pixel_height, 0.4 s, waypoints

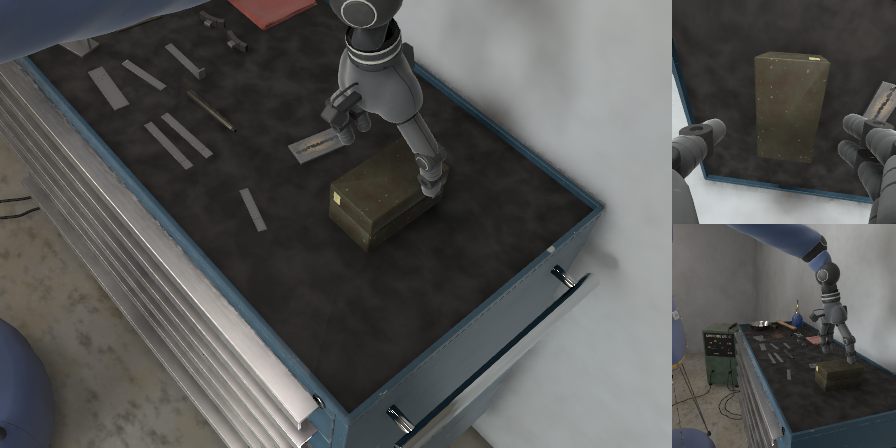R 107 703 621, 21 98 5, -65 10 75, 120, tips 0 -72 176, 15 70 178, -15 70 178. Camera 826, 4 81 58, 100 -5 0

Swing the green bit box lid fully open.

R392153118501499498501t500499501i500500500m500500500
